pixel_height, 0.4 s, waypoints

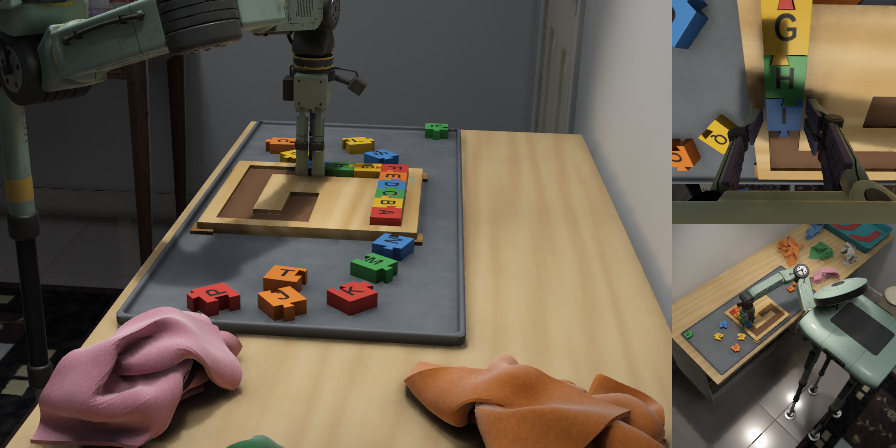R -32 475 1623, 0 100 0, -10 0 -100, 53. Base. Camera 517, 0 34 94, 100 -1 0

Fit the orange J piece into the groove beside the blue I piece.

R312151057500500500500 B500500500
